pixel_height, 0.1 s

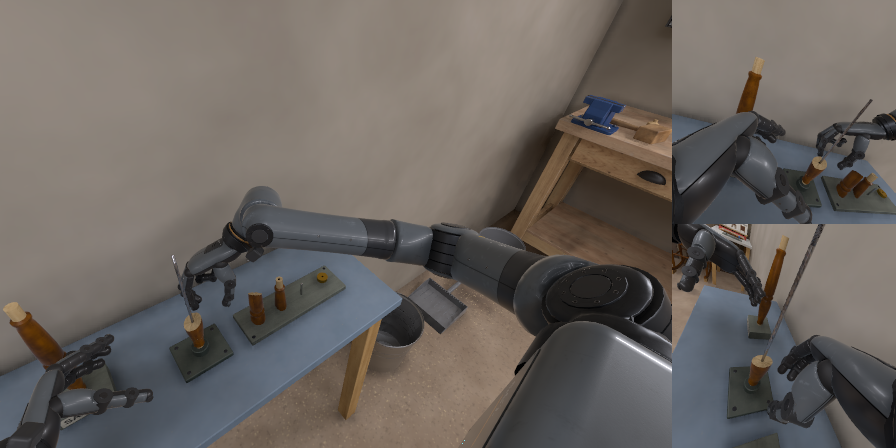R -202 562 428, 2 97 -23, -100 0 -8, 41, tips 17 18 123, 26 76 125, 6 76 125, -13 40 67. L -278 515 255, 53 51 68, 79 0 -61, 96, tips 17 13 122, 29 -106 123, 6 -107 125, -18 -107 121. Base. Camera 676, 5 63 78, 100 -9 0

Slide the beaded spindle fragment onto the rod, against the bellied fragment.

R230287135511499501499t500499500i500500500m500500500r500500500 L121369161500500500500 B500500500
